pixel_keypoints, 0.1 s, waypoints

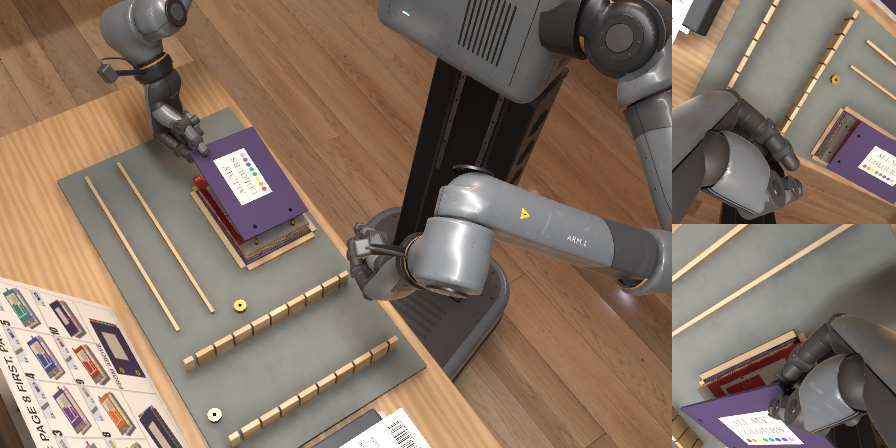R -220 -117 1236, 73 68 -3, -36 43 83, 0, tips 16 40 124, 24 54 125, 6 54 124, -14 43 56. L 32 20 995, -32 -55 77, 11 -83 -54, 5, tips 17 -36 124, 24 -58 124, 6 -58 124, -14 -58 121. Camera 1091, 6 -56 -83

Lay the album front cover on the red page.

R310332512366397511364405511t507533483i498481491m500486492r500500500 L559606500525510500522533500t501499500i500501500m500500500r500500500
